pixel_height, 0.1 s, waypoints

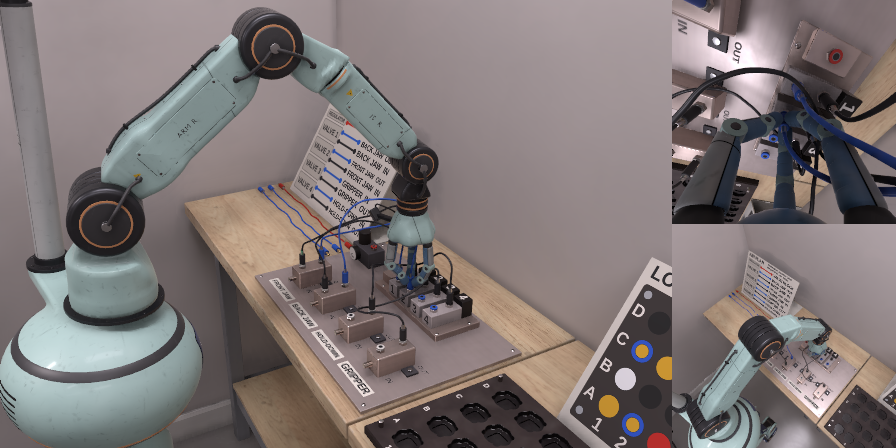R 137 683 1149, 1 100 0, 95 -1 32, 6, tips 0 -10 146, 9 5 146, -10 7 147. Camera 755, -1 44 90, 100 2 0

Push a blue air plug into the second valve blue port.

R408277072500500501522t500524484i469482474m532479473
